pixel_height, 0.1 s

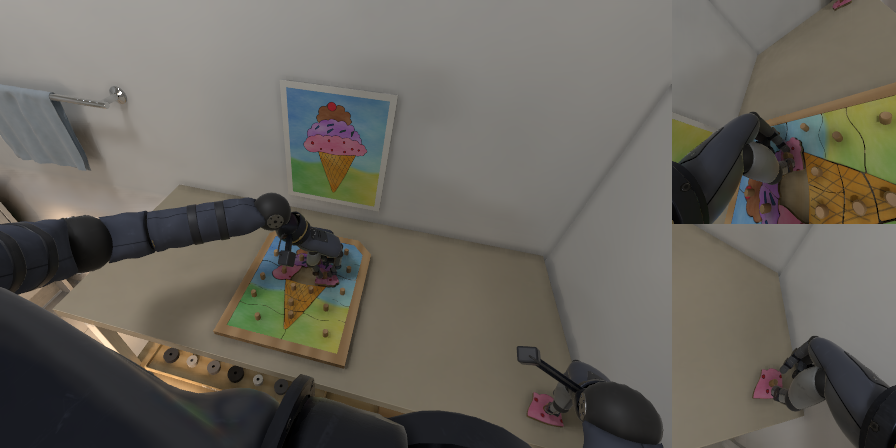R 406 608 213, 1 100 0, 70 -1 71, 11, tips 15 28 125, 15 65 126, 6 43 74, -10 40 66, -21 39 59. L -2 619 490, 0 100 1, -98 1 -19, 2, tips 15 -34 124, 16 -57 125, 6 -44 69, -10 -41 61, -22 -40 55. Base. Camera 656, 2 68 73, 100 -4 0

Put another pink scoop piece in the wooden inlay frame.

R555399048500500500501t500500500i500500500m500500500r500500500l500500500 L324273036500500500498t500496499i500504499m500500500r500500500l500500500 B500500500
